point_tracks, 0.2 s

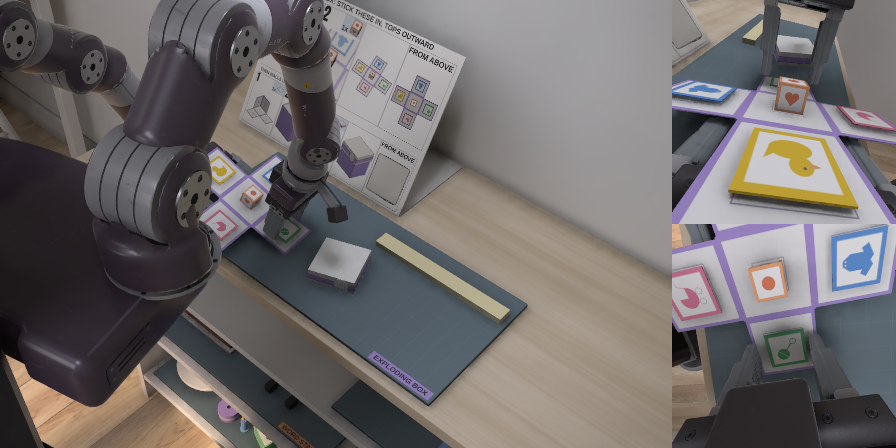R -89 -7 1412, -28 54 79, 60 -55 59, 53. L -164 -35 1463, 75 64 -16, -59 55 -59, 94. Base. Camera 1816, 1 -72 -69
0: (300.3, 177.4, 1.317)
1: (268.8, 230.7, 1.390)
2: (296.2, 207.2, 1.433)
10: (192.7, 160.4, 1.482)
11: (220.1, 221.0, 1.429)
12: (262.8, 186.4, 1.496)
base: (0.000, 0.000, 0.000)

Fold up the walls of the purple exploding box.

0: (281.3, 161.2, 1.322)
1: (254.6, 210.9, 1.403)
2: (273.8, 195.0, 1.433)
10: (192.3, 160.9, 1.482)
11: (219.7, 221.5, 1.429)
12: (262.5, 186.9, 1.497)
